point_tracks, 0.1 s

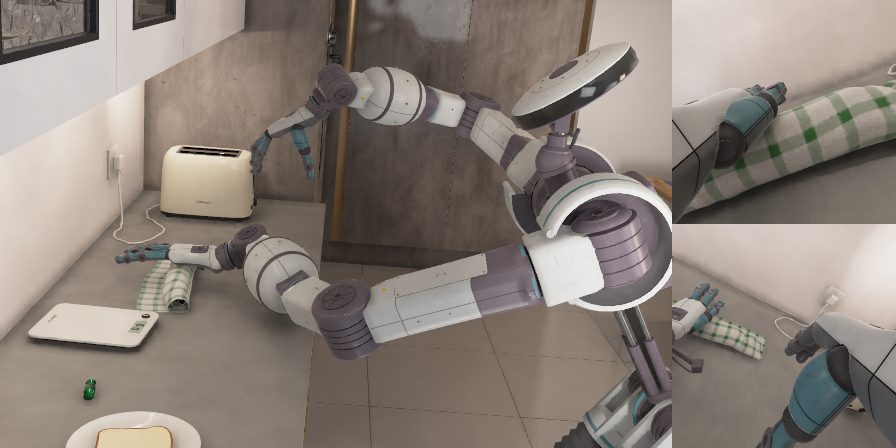R -133 -132 2125, -7 95 29, -97 -14 21, 119, tips 22 -13 152, 30 129 154, 5 130 155. L -401 152 2028, -53 74 41, 85 47 25, 34, tips 69 -129 92, 37 -177 119, 6 -190 126. Camera 726, 7 -96 -28
0: (284.5, 122.4, 2.091)
1: (308.5, 173.5, 2.110)
2: (255.3, 166.5, 2.140)
3: (0.022, -0.013, 0.152)
4: (0.030, 0.129, 0.154)
5: (0.005, 0.130, 0.155)
10: (189.9, 250.4, 1.979)
11: (176.6, 292.0, 2.035)
12: (156.2, 281.8, 2.021)
13: (0.069, -0.129, 0.092)
14: (0.037, -0.177, 0.119)
15: (0.006, -0.190, 0.126)

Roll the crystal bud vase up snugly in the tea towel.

0: (283.8, 122.8, 2.092)
1: (307.8, 173.9, 2.111)
2: (254.7, 166.9, 2.141)
3: (0.022, -0.014, 0.152)
4: (0.030, 0.130, 0.154)
5: (0.006, 0.130, 0.155)
10: (189.4, 252.6, 1.982)
11: (175.9, 294.3, 2.037)
12: (155.6, 283.9, 2.023)
13: (0.068, -0.129, 0.092)
15: (0.006, -0.189, 0.125)
